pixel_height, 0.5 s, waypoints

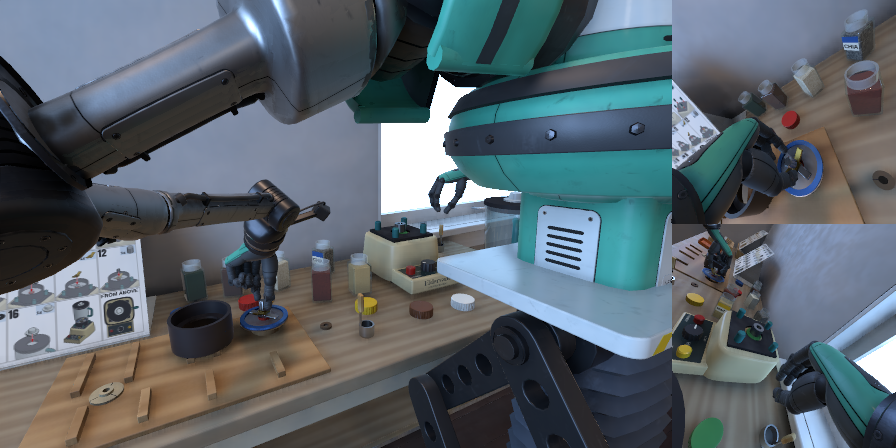R 305 193 941, -26 96 2, -96 -26 6, 10, tips 15 35 124, 21 59 125, 4 60 125, -12 60 122, -27 62 109. L -149 281 572, 0 100 0, 61 0 -79, 16, tips 15 -25 125, 15 -69 125, 7 -43 74, -10 -40 66, -22 -39 60. Base. Camera 343, -1 24 97, 100 3 0

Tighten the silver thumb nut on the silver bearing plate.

R442207150500500500501t500500500i500500501m500500500r500500500l500500500 L262297062499441500501t500500499i500500500m500500500r500500500l500500500 B500500500
